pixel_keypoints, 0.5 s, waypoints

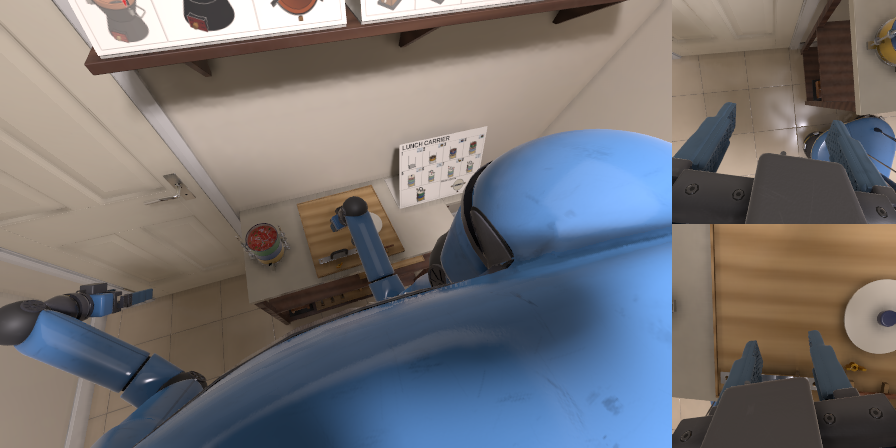R 15 4 910, -18 22 96, 86 -44 26, 49. L -575 196 645, -1 8 100, 100 -1 1, 94. Base. Camera 935, 0 -50 -87

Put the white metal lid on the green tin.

R542480608527494602541487592 L247621500 B500500500
